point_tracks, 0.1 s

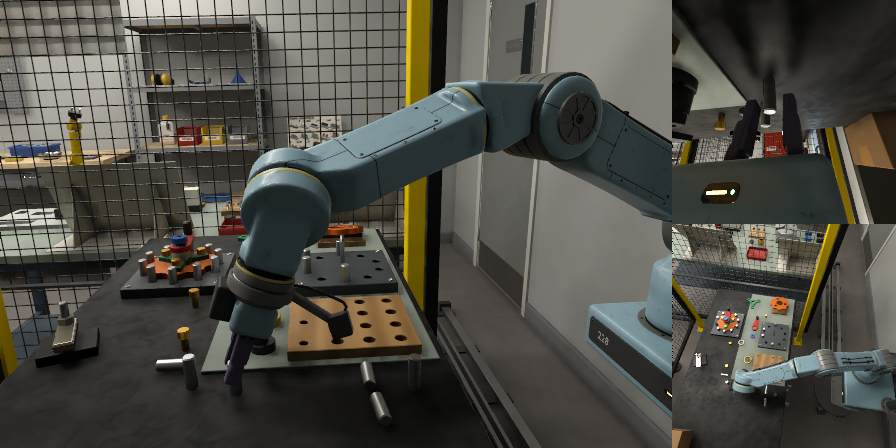R -108 155 517, -31 93 19, 20 26 -94, 28. Base. Camera 318, -3 -96 -27
0: (266.0, 266.0, 0.495)
1: (233.4, 357.4, 0.540)
2: (233.6, 381.8, 0.495)
base: (0.000, 0.000, 0.000)

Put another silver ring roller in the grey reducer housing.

0: (265.7, 266.3, 0.497)
1: (233.2, 358.5, 0.540)
2: (233.4, 380.2, 0.499)
